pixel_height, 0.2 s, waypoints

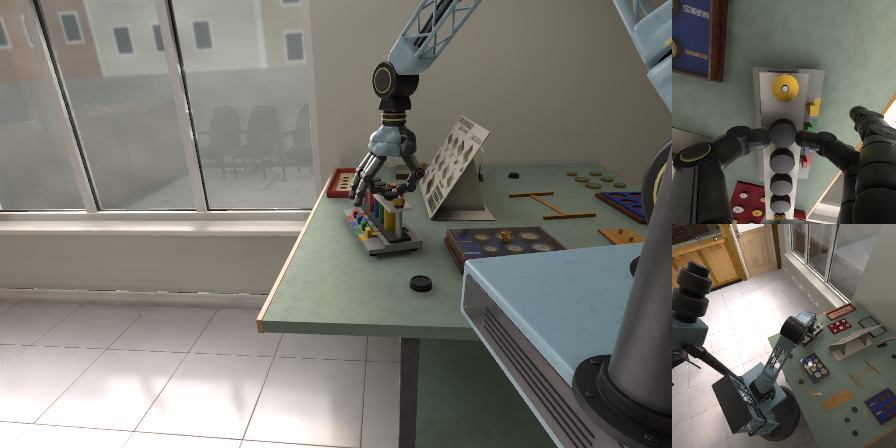R 128 302 939, -3 100 0, -98 -3 -17, 28, tips 0 -28 157, 30 94 176, 0 24 160, -30 95 176. Base. Camera 441, -2 38 93, 100 5 0

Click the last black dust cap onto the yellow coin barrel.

R390194136499502501501t500499500i500500500m500501500r500501500
